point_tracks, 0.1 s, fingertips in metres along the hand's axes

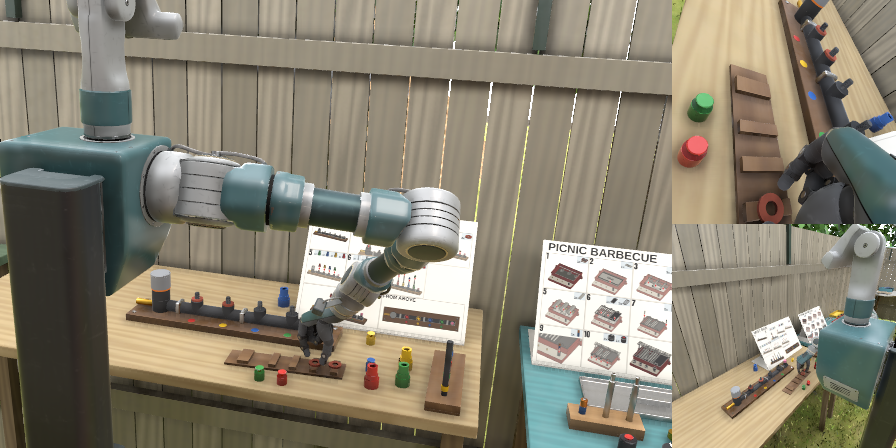R -45 282 1448, -5 95 30, -73 -24 64, 18, tips 15 24 124, 15 71 125, 6 43 74, -10 40 66, -21 39 59. Base. Camera 745, 5 -95 -30
0: (316.4, 303.1, 1.412)
1: (320.5, 357.3, 1.436)
2: (308.0, 350.9, 1.460)
3 thumb: (0.015, 0.024, 0.124)
4 index: (0.015, 0.071, 0.125)
5 middle: (0.006, 0.043, 0.074)
6 ring: (-0.010, 0.040, 0.066)
7 little: (-0.021, 0.039, 0.059)
base: (0.000, 0.000, 0.000)

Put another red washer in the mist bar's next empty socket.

0: (316.8, 306.1, 1.414)
1: (320.8, 360.2, 1.439)
2: (308.3, 353.7, 1.463)
4 index: (0.015, 0.070, 0.125)
6 ring: (-0.010, 0.040, 0.065)
